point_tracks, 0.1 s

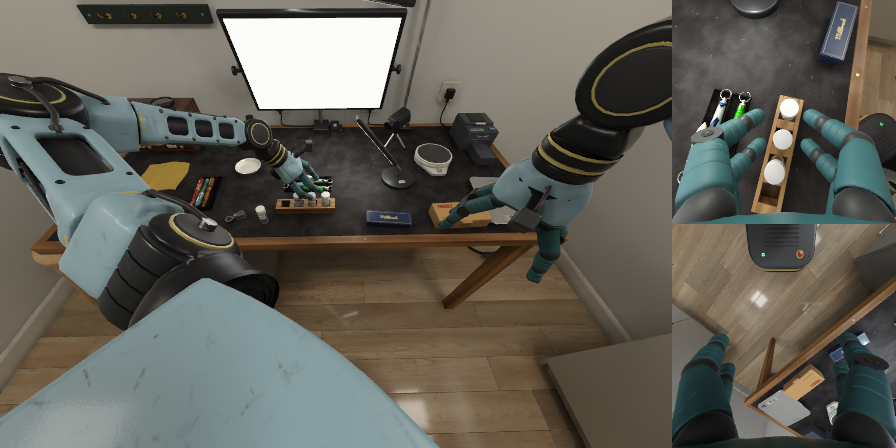R 238 23 341, 0 62 78, -72 -54 43, 112, tips 19 -66 131, 19 66 131, -19 66 131, -19 -66 131. L -70 -112 672, 54 40 74, 24 77 -60, 39, tips 19 28 131, 19 -28 131, -19 -28 131, -19 28 131. Camera 558, 0 -62 -79
0: (550.7, 176.1, 0.247)
1: (539.4, 264.8, 0.313)
2: (450.4, 215.1, 0.369)
3: (0.019, -0.066, 0.131)
4: (0.019, 0.066, 0.131)
5: (-0.019, 0.066, 0.131)
6: (-0.019, -0.066, 0.131)
10: (283.0, 161.4, 0.583)
11: (313.3, 192.4, 0.654)
12: (309.8, 179.2, 0.689)
13: (0.019, 0.028, 0.131)
14: (0.019, -0.028, 0.131)
15: (-0.019, -0.028, 0.131)
16: (-0.019, 0.028, 0.131)

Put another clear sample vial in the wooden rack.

0: (550.9, 176.3, 0.247)
1: (539.4, 264.9, 0.313)
2: (450.4, 215.1, 0.369)
10: (260.0, 157.9, 0.554)
11: (294.3, 190.9, 0.625)
12: (291.8, 177.2, 0.660)
